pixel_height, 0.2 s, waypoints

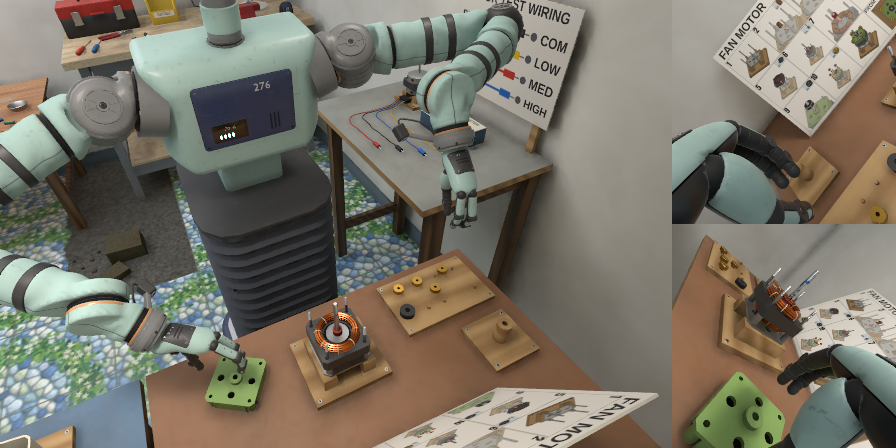R -217 596 346, 23 97 -3, 96 -23 -13, 65, tips 12 0 104, 20 78 105, 5 78 105. L 179 463 536, 0 100 0, -29 0 96, 21, tips 13 -22 105, 20 -55 105, 5 -56 106. Base. Camera 664, -3 66 75, 100 5 0

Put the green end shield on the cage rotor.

R222370046500500499499t500500500i500500500m500500500 L452215201500500500500t500500500i500501500m500500500 B500500500
